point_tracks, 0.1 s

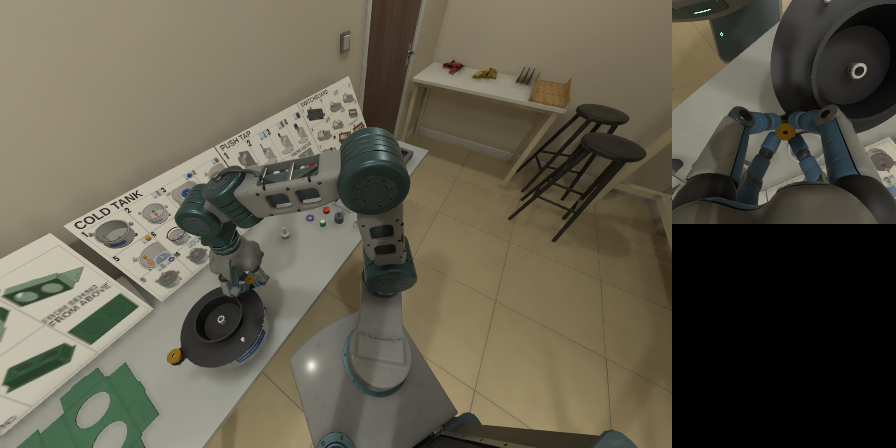R -225 144 587, 1 64 77, -92 -30 26, 21, tips 0 -18 157, 21 0 157, 0 22 157, -19 0 158. Base. Camera 679, 0 -64 -77
0: (232.9, 253.4, 0.495)
1: (255.7, 280.9, 0.582)
2: (242.7, 275.2, 0.593)
3: (0.000, -0.018, 0.157)
4: (0.021, 0.000, 0.157)
5: (0.000, 0.022, 0.157)
6: (-0.019, 0.000, 0.158)
base: (0.000, 0.000, 0.000)

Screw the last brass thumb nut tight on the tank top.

0: (232.0, 252.8, 0.495)
1: (250.1, 281.3, 0.580)
2: (245.8, 273.8, 0.594)
3: (0.000, -0.009, 0.152)
4: (0.006, 0.000, 0.149)
5: (0.000, 0.007, 0.150)
6: (-0.005, 0.000, 0.151)
